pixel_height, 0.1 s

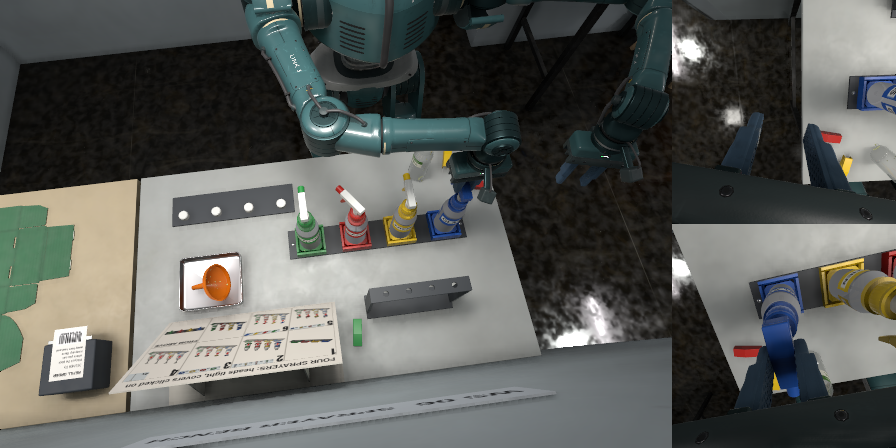R 272 795 378, 0 100 0, -99 0 -15, 21. L 498 767 380, -2 99 -14, -99 0 13, 40. Base. Camera 1021, -1 94 34, 100 1 0

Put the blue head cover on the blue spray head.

R463185222500500500479 B500500500
